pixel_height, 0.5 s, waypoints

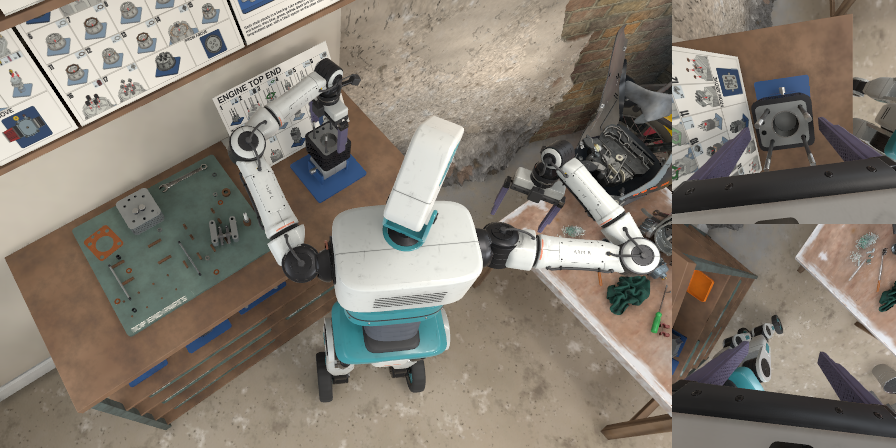R 549 1286 669, -8 98 -19, 91 0 -41, 128. L -1 1259 943, 0 100 0, 59 0 -81, 125. Base. Camera 1465, 2 89 45, 100 -2 0

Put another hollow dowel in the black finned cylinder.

R517217179500501500500 L318116292500500500500 B499500500
